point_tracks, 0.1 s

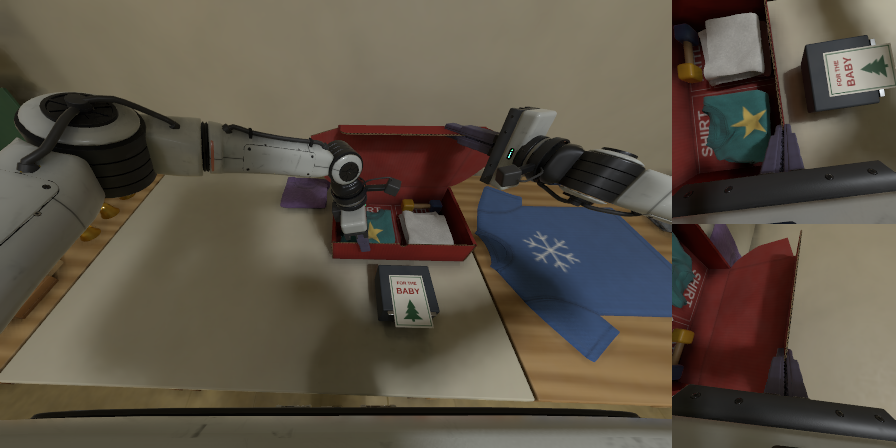R 257 -208 497, -39 -55 73, 1 -80 -60, 2. L 75 55 580, 26 62 74, -3 77 -64, 3. Base. Head 0 50. Camera 550, 0 -64 -77
0: (501.7, 145.6, 0.408)
1: (449.3, 134.6, 0.503)
2: (452.5, 124.0, 0.490)
10: (355.1, 214.0, 0.491)
11: (364.1, 247.9, 0.573)
12: (363.6, 240.7, 0.587)
base: (0.000, 0.000, 0.000)
head: (-0.001, 0.872)

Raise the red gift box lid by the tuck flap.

0: (499.2, 149.4, 0.412)
1: (448.9, 134.3, 0.504)
2: (452.4, 123.8, 0.489)
10: (355.3, 213.7, 0.490)
11: (364.3, 247.4, 0.572)
12: (363.9, 241.0, 0.585)
head: (-0.002, 0.870)
